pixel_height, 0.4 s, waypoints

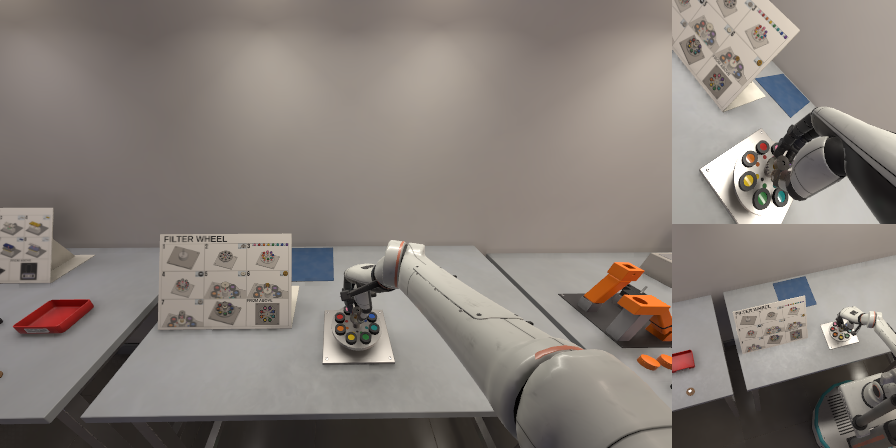R 62 521 452, 0 100 -1, -34 0 94, 19, tips 21 46 176, 33 86 178, 8 87 177, -15 61 79, -31 60 73. Base. Camera 629, 0 47 88, 100 0 0

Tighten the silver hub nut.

R357310108500539499485t506526491i498487495m500486494r500501500l500500499 B500500500
